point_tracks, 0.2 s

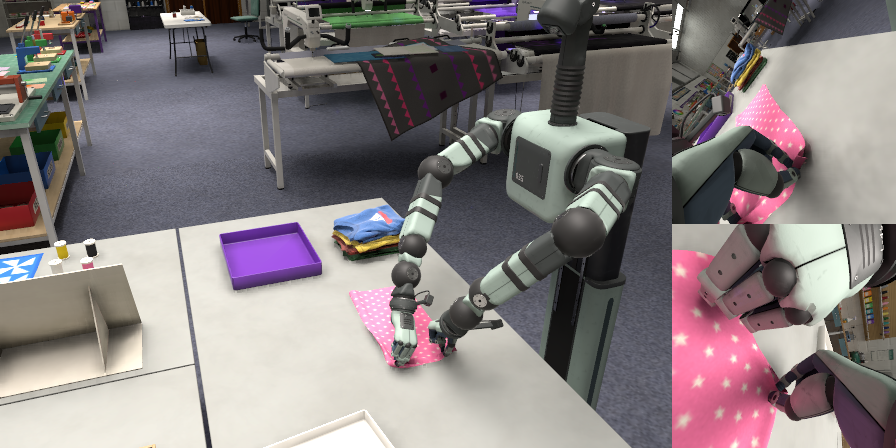R 145 322 1350, -31 88 35, 21 42 -88, 0, tips 13 34 103, 14 46 104, 6 38 54, -9 35 49. L 259 305 1379, 2 90 44, 33 41 -85, 0, tips 13 -33 103, 14 -45 103, 6 -38 53, -8 -36 47. Base. Camera 893, -3 -90 -44
0: (414.9, 317.6, 1.308)
1: (395.2, 357.1, 1.359)
2: (397.8, 362.5, 1.341)
3: (0.013, 0.034, 0.103)
4: (0.014, 0.046, 0.104)
5: (0.006, 0.038, 0.054)
6: (-0.009, 0.035, 0.049)
10: (446.1, 308.3, 1.327)
11: (445.1, 352.4, 1.371)
12: (441.0, 347.4, 1.388)
13: (0.013, -0.033, 0.103)
14: (0.014, -0.045, 0.103)
15: (0.006, -0.038, 0.053)
16: (-0.008, -0.036, 0.047)
base: (0.000, 0.000, 0.000)

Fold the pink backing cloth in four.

0: (413.7, 311.1, 1.305)
1: (394.7, 351.5, 1.355)
2: (397.4, 356.8, 1.337)
3: (0.013, 0.036, 0.102)
4: (0.014, 0.044, 0.103)
10: (445.5, 302.3, 1.324)
11: (444.9, 347.1, 1.367)
12: (440.8, 342.3, 1.384)
13: (0.015, -0.041, 0.100)
14: (0.015, -0.037, 0.100)
16: (-0.008, -0.035, 0.048)
